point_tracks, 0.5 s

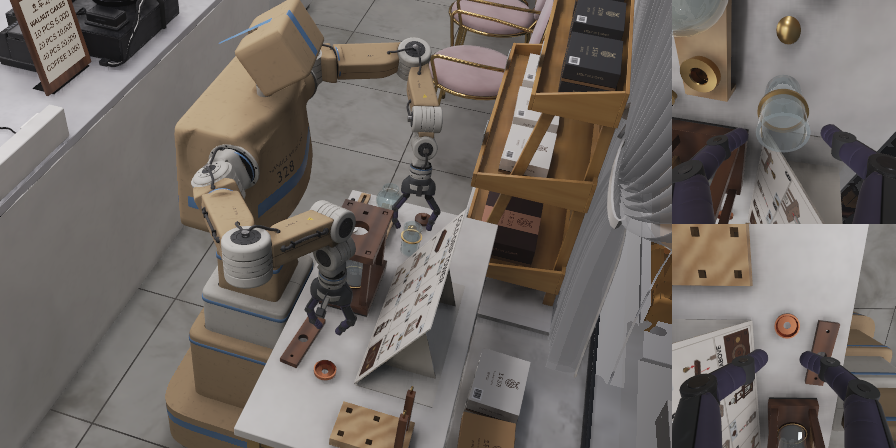R -16 229 1697, -5 75 66, -94 -26 22, 30, tips 0 -23 146, 0 23 147. L 216 2 2108, -7 89 44, 100 8 0, 69, tips 0 43 146, 0 -42 147. Base. Camera 1483, 5 -75 -66
0: (330.6, 288.4, 1.618)
1: (338.5, 328.7, 1.692)
2: (317.7, 322.3, 1.703)
3: (0.000, -0.023, 0.146)
4: (0.000, 0.023, 0.147)
10: (417.8, 184.2, 2.055)
11: (428.6, 225.1, 2.108)
12: (396.7, 222.6, 2.108)
13: (0.000, 0.043, 0.146)
14: (0.000, -0.042, 0.147)
base: (0.000, 0.000, 0.000)

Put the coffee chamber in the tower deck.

0: (330.6, 288.2, 1.618)
1: (338.5, 328.6, 1.692)
2: (317.6, 322.2, 1.703)
10: (416.7, 187.6, 2.063)
11: (425.7, 228.0, 2.116)
12: (398.2, 226.1, 2.116)
13: (0.000, 0.039, 0.147)
14: (0.000, -0.038, 0.147)
